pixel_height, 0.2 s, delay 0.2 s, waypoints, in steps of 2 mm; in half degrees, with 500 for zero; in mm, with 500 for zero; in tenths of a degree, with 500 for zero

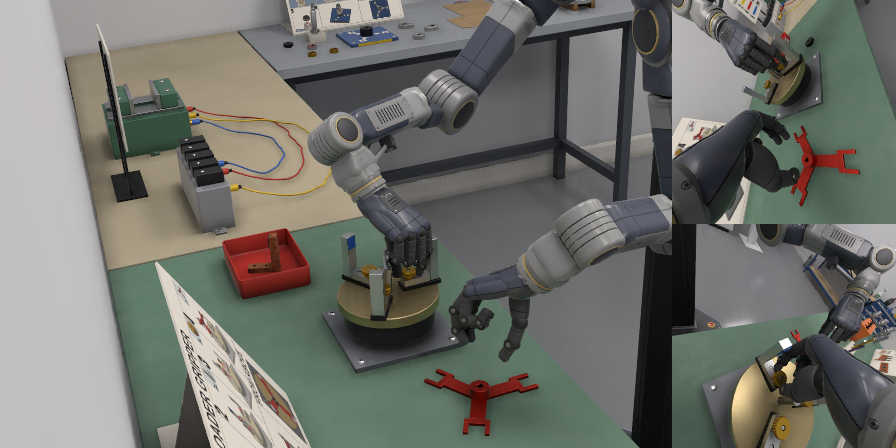R 59 714 1278, 1 100 0, 80 -1 -60, 3, tips 3 34 125, 26 59 126, 7 44 69, -10 41 62, -22 41 56. L 153 735 1087, -23 96 -14, 73 8 -67, 46, tips 15 -16 124, 23 -77 125, 6 -77 125, -10 -41 66, -22 -39 59. Base. Camera 1673, -3 44 90, 100 8 0

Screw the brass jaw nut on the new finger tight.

R408268479500501501497t515506497i491494497m500500499r500500500l501500499 L485342469500500500501t500500500i500501500r500500500l500500500 B500500500
